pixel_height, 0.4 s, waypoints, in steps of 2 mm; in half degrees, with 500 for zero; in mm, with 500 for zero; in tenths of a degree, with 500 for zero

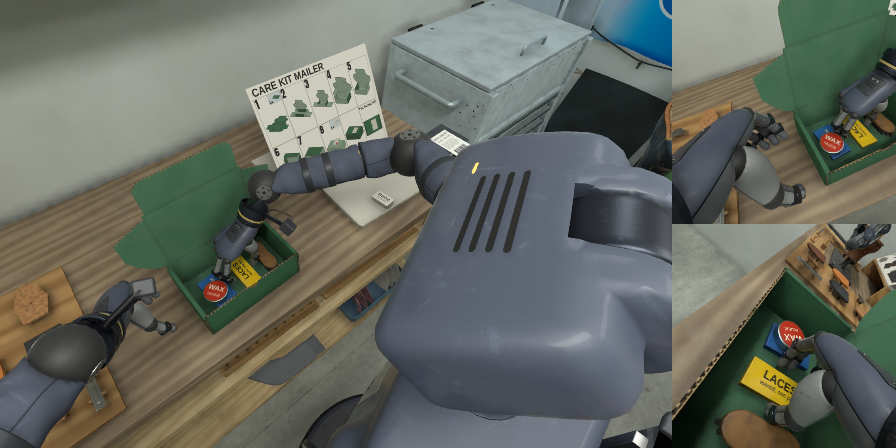R -194 736 454, 0 100 0, -73 0 -68, 50, tips 15 14 124, 23 77 125, 7 81 125, -10 40 62, -22 40 57. L -285 597 280, 31 91 26, 66 -1 -75, 62, tips 15 -8 124, 21 -85 126, 4 -85 125, -13 -86 121, -28 -88 109. Base. Camera 1578, 3 78 63, 100 -4 0

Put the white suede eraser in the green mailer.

R238246462500500500497t500502500i500500500m500497501r500500504l501500502 L159310490500500500501t500500500i500500500r500500500 B500500500
